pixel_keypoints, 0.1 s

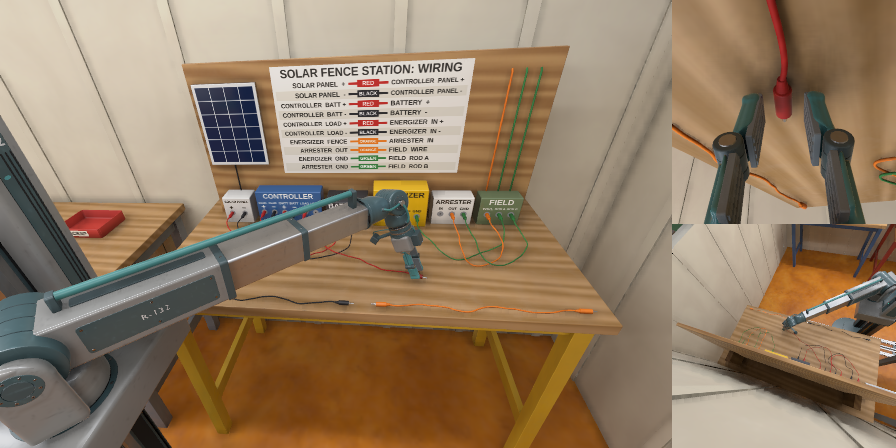R 235 135 957, 38 85 35, 44 -51 74, 28. Base. Camera 673, -5 -84 -54

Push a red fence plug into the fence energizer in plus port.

R566519503576576503580562503
